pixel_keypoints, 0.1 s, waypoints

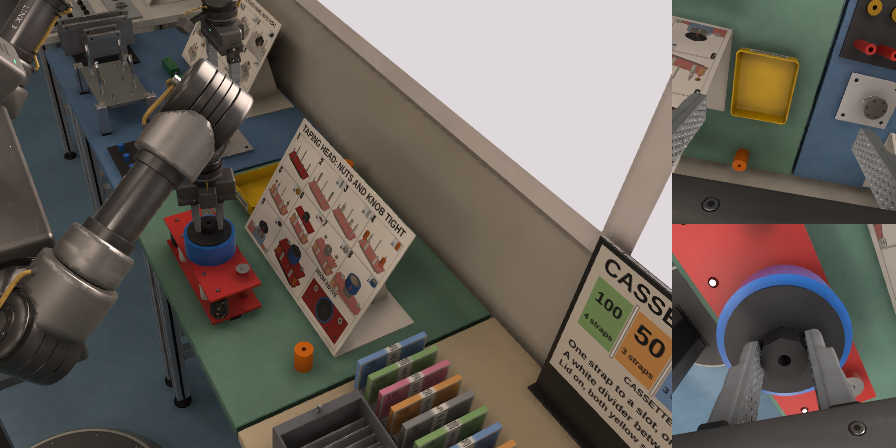R -257 -1 1349, -6 74 67, 96 -13 24, 32. L -238 -316 1416, -6 75 66, -49 -60 63, 110. Camera 1064, 6 -75 -66

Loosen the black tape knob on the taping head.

R370429499370503499377495499 L384196499
